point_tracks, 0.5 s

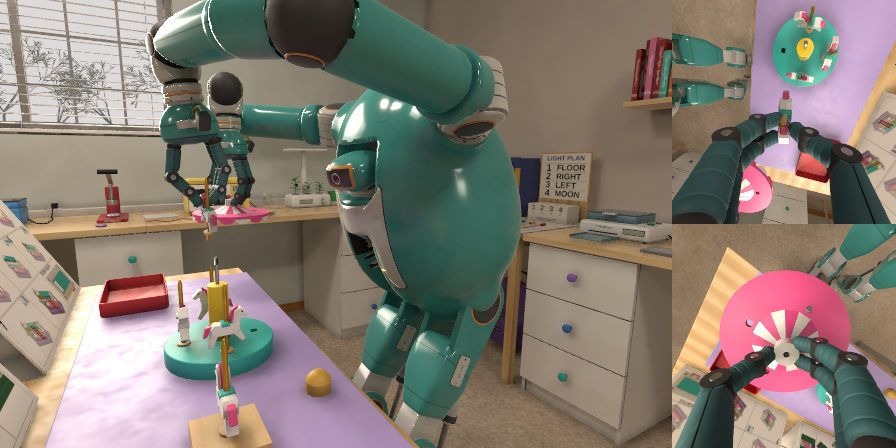R -237 -58 875, 0 99 16, 91 6 -40, 18, tips 0 -17 145, 12 17 146, -12 18 147. L -220 -47 653, 12 96 24, -83 23 -51, 6, tips 0 13 145, 12 -9 147, -12 -11 147. Base. Camera 298, 0 -99 -16
0: (226.8, 142.6, 0.855)
1: (222.6, 196.9, 0.882)
2: (236.1, 197.5, 0.867)
3: (0.000, -0.017, 0.145)
4: (0.012, 0.017, 0.146)
5: (-0.012, 0.018, 0.147)
10: (187.9, 121.3, 0.623)
11: (195.5, 196.3, 0.646)
12: (210.9, 193.3, 0.659)
13: (0.000, 0.013, 0.145)
14: (0.012, -0.009, 0.147)
15: (-0.012, -0.011, 0.147)
base: (0.000, 0.000, 0.000)

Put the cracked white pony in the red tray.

0: (226.9, 142.2, 0.855)
1: (225.4, 196.6, 0.879)
2: (233.5, 197.0, 0.870)
3: (0.000, -0.001, 0.139)
4: (0.012, 0.006, 0.143)
5: (-0.012, 0.005, 0.142)
10: (147.0, 150.6, 0.653)
11: (157.1, 212.1, 0.717)
12: (167.8, 208.4, 0.729)
13: (0.000, 0.000, 0.140)
14: (0.012, 0.001, 0.143)
15: (-0.012, 0.001, 0.142)
